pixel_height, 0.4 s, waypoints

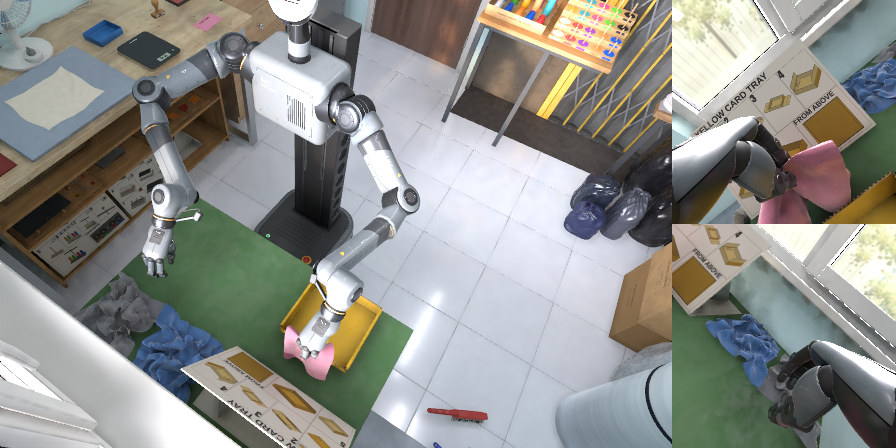R -419 1150 551, -5 99 -16, -28 -17 -95, 32, tips 17 22 124, 26 71 125, 6 71 125, -13 41 67. L 11 1113 310, -9 99 -14, 56 17 82, 0, tips 17 -33 124, 24 -49 124, 6 -49 124, -14 -43 57. Base. Camera 1274, 7 84 53, 100 -8 0

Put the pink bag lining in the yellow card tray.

R165266124500500500501t500500500i500500500r500500500 L334311100475500517500t502479493i499511495m500510495r500500500 B500500500
